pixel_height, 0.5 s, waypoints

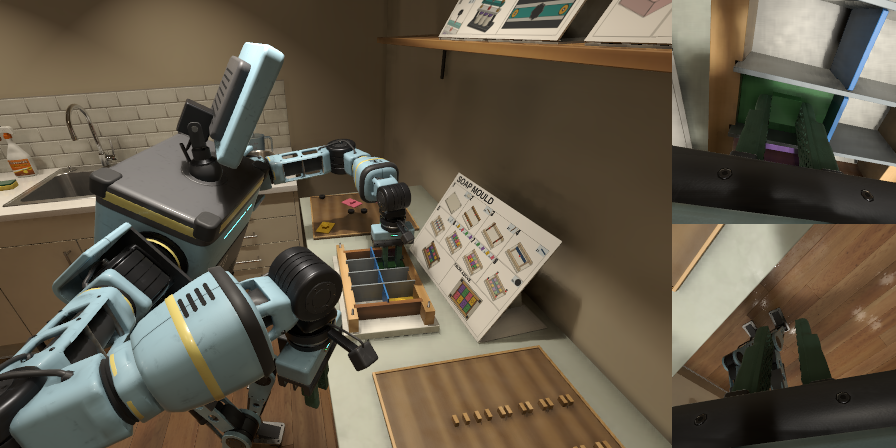R -50 474 328, 0 100 0, -38 0 -92, 22. L 133 593 807, 1 100 -1, -100 0 -9, 24. Base. Camera 674, -2 49 87, 100 4 0

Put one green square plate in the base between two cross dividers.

R316389200500500500500 L390265068500500500476 B500500500
